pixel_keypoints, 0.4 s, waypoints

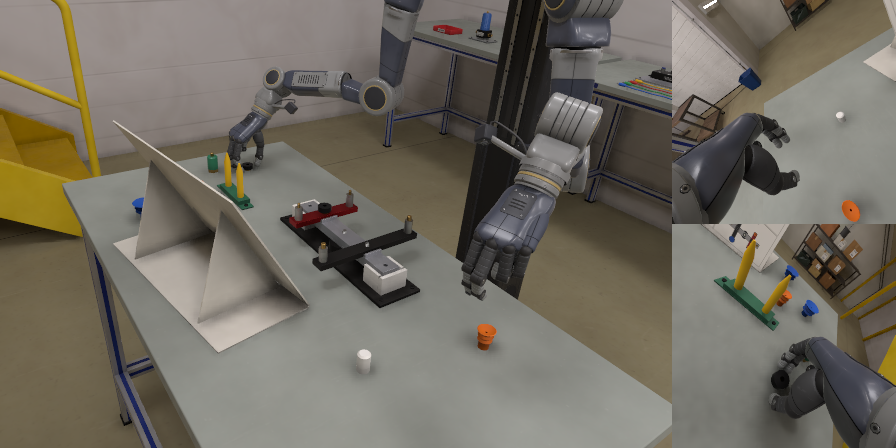R -243 -165 1507, -4 87 50, -78 28 -56, 40, tips 15 19 124, 23 74 125, 6 74 126, -10 40 66, -22 39 60. L 212 78 768, -5 87 50, 68 -34 65, 44, tips 15 -17 124, 23 -76 126, 6 -76 125, -10 -40 66, -21 -39 59. Base. Camera 635, 5 -87 -50

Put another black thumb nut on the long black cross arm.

R410347500419407498404412503t500506500i500492500m500491500r500500500l501500499 L666469499661567501637597497t500499500i500500500m500499500r500500500l500500499 B499500500
